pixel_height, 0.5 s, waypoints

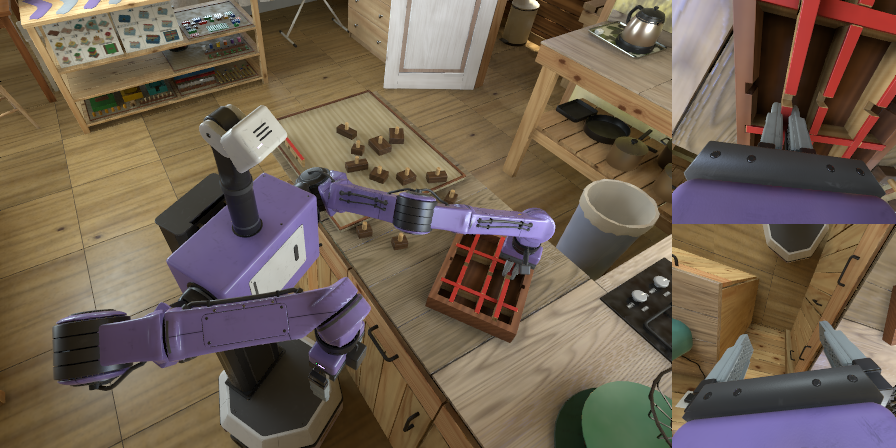R 0 730 298, 0 100 0, 54 0 84, 94. L 502 1006 694, 0 100 0, -88 0 48, 11. Base. Camera 1067, 0 75 66, 100 0 0

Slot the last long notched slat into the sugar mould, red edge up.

R336367337 L508272058500500500489 B500500500
